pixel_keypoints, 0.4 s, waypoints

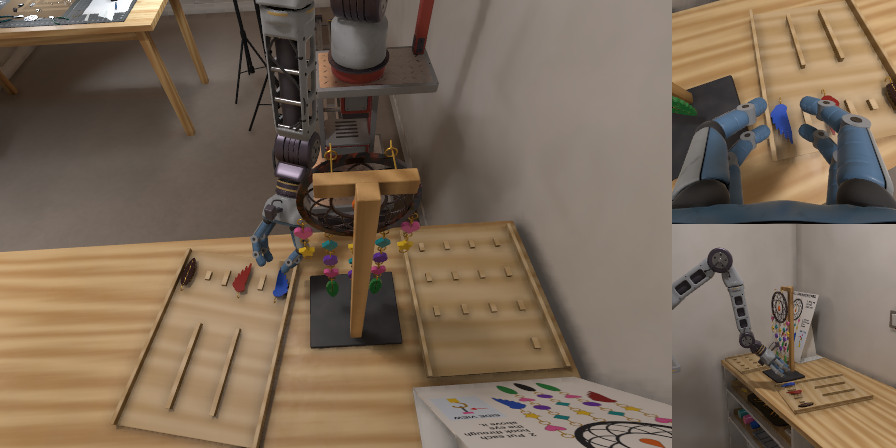R -130 82 734, -21 95 21, -95 -25 19, 36, tips 19 -26 146, 18 26 146, -18 26 147, -18 -26 146. Base. Camera 1551, -2 -56 -83

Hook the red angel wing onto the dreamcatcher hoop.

R442482513451555554427544553t500501500i500500500m500499500r500500500 B500500500
